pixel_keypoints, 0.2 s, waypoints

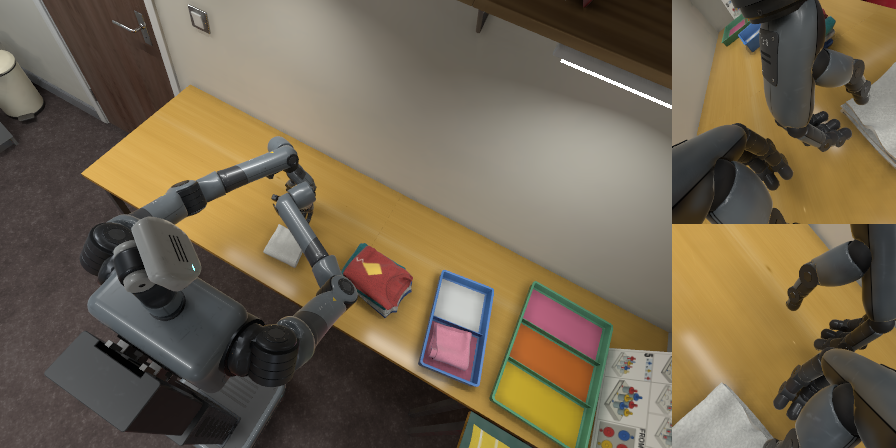R -142 0 1404, -20 79 57, 18 -55 82, 30, tips 17 24 124, 26 70 124, 6 70 125, -15 70 121. L -146 -111 1448, -25 45 86, -91 -41 -5, 44, tips 16 -17 124, 26 -77 125, 6 -77 124, -15 -77 121. Base. Camera 2115, 11 -50 -86

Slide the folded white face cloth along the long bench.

R468457493461504494465490499t500500500i500499500m500499500r500500500 L466429500452449500470461500t500499500i500500500m500500500r500500500 B500500500
